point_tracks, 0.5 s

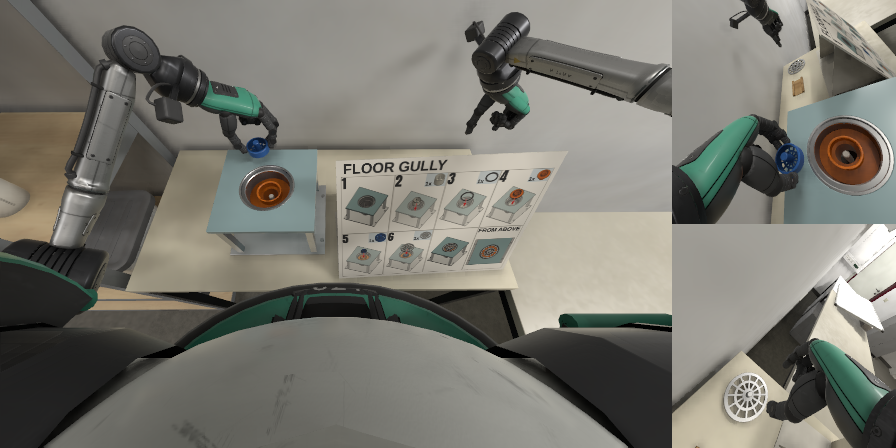R 371 -242 562, 0 44 90, 98 -15 8, 37, tips 15 11 125, 15 82 126, 6 43 74, -9 40 66, -21 39 59. L -174 -174 489, 0 43 90, -91 38 -18, 41, tips 13 -19 125, 24 -75 125, 6 -75 125, -10 -42 58, -22 -42 52. Base. Head 0 62. Camera 572, 0 -43 -90
0: (518.3, 77.6, 0.454)
1: (472.4, 127.8, 0.560)
2: (493.5, 125.0, 0.564)
3: (0.015, 0.011, 0.125)
4: (0.015, 0.082, 0.126)
5: (0.006, 0.043, 0.074)
6: (-0.009, 0.040, 0.066)
7: (-0.021, 0.039, 0.059)
10: (233.1, 90.1, 0.381)
11: (241.6, 147.6, 0.484)
12: (269.0, 138.9, 0.495)
13: (0.013, -0.019, 0.125)
14: (0.024, -0.075, 0.125)
15: (0.006, -0.075, 0.125)
16: (-0.010, -0.042, 0.058)
17: (-0.022, -0.042, 0.052)
base: (0.000, 0.000, 0.000)
head: (0.000, 1.080)

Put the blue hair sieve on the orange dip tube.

0: (518.3, 77.6, 0.454)
1: (472.4, 127.8, 0.559)
2: (493.5, 125.0, 0.564)
6: (-0.010, 0.041, 0.065)
10: (237.6, 118.4, 0.362)
11: (249.8, 172.7, 0.463)
12: (269.6, 162.2, 0.476)
13: (0.015, -0.027, 0.124)
14: (0.024, -0.072, 0.125)
15: (0.006, -0.072, 0.124)
16: (-0.010, -0.043, 0.058)
17: (-0.021, -0.042, 0.052)
head: (0.001, 1.079)
